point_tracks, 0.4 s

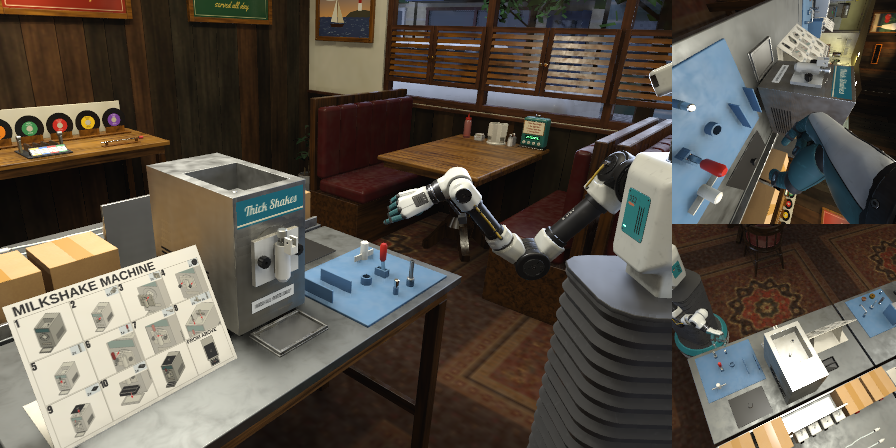R 176 -14 1491, -50 34 80, -77 25 -59, 26, tips 15 18 124, 15 75 126, 7 43 74, -10 40 66, -21 39 59. Base. Camera 759, 3 -93 -36
0: (418.0, 203.8, 1.395)
1: (398.1, 216.5, 1.504)
2: (387.6, 220.2, 1.477)
3: (0.015, 0.018, 0.124)
4: (0.015, 0.075, 0.126)
5: (0.007, 0.043, 0.074)
6: (-0.010, 0.040, 0.066)
7: (-0.021, 0.039, 0.059)
base: (0.000, 0.000, 0.000)

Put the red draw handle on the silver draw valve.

0: (420.7, 223.1, 1.451)
1: (398.8, 233.2, 1.558)
2: (388.8, 237.5, 1.526)
3: (0.015, 0.016, 0.125)
4: (0.015, 0.078, 0.126)
